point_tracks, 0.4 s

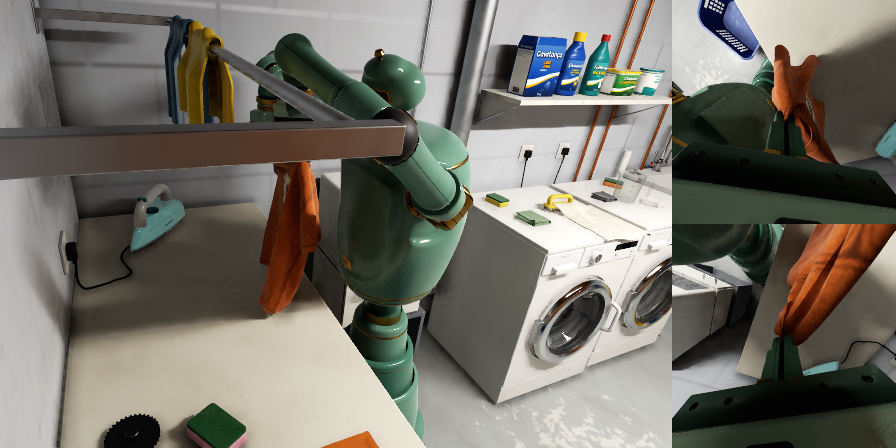R -188 -198 1249, -9 90 43, -47 35 -81, 3. L -67 -150 998, 5 87 50, -94 -12 31, 2. Base. Camera 1638, 9 -89 -44
0: (268.4, 108.0, 1.197)
1: (269.8, 150.7, 1.258)
2: (264.8, 152.5, 1.239)
10: (299.8, 101.2, 0.939)
11: (300.2, 155.0, 1.002)
12: (309.5, 155.7, 0.995)
base: (0.000, 0.000, 0.000)

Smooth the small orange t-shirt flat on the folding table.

0: (268.6, 107.8, 1.199)
1: (270.2, 150.4, 1.260)
2: (265.4, 152.0, 1.243)
10: (303.0, 100.1, 0.942)
11: (301.1, 154.5, 1.000)
12: (310.0, 154.6, 0.999)
